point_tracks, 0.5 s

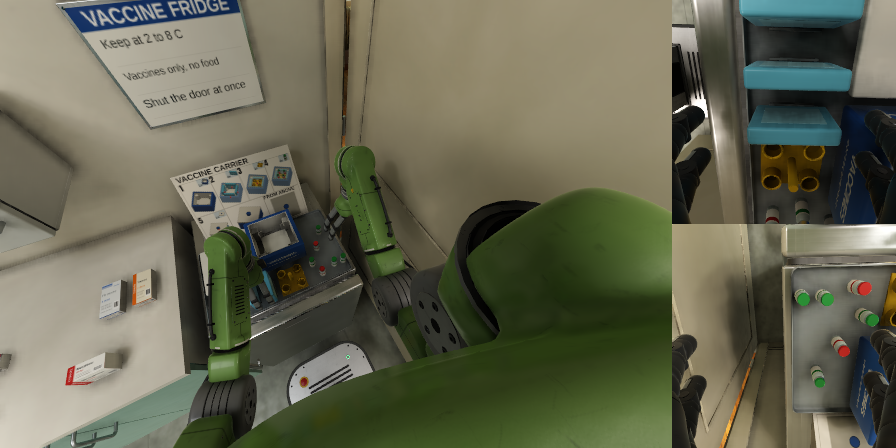R 43 1 730, 0 56 83, -90 36 -25, 126, tips 18 -74 147, 18 74 147, -18 74 147, -18 -74 147. L -242 192 712, 0 56 83, -44 -75 50, 121, tips 18 69 147, 18 -68 147, -18 -68 147, -18 68 147. Base. Camera 1660, 0 -56 -83
0: (350.4, 199.3, 0.631)
1: (367.7, 215.3, 0.748)
2: (328.0, 231.6, 0.712)
3: (0.018, -0.074, 0.147)
4: (0.018, 0.074, 0.147)
5: (-0.018, 0.074, 0.147)
6: (-0.018, -0.074, 0.147)
10: (246.3, 268.7, 0.612)
11: (253.1, 264.7, 0.747)
12: (265.0, 303.9, 0.677)
13: (0.018, 0.069, 0.147)
14: (0.018, -0.068, 0.147)
15: (-0.018, -0.068, 0.147)
16: (-0.018, 0.068, 0.147)
base: (0.000, 0.000, 0.000)

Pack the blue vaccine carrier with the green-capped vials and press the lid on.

0: (350.3, 199.3, 0.631)
1: (367.6, 215.3, 0.748)
2: (327.9, 231.5, 0.712)
10: (250.0, 273.5, 0.641)
11: (256.0, 268.7, 0.776)
12: (267.7, 306.8, 0.705)
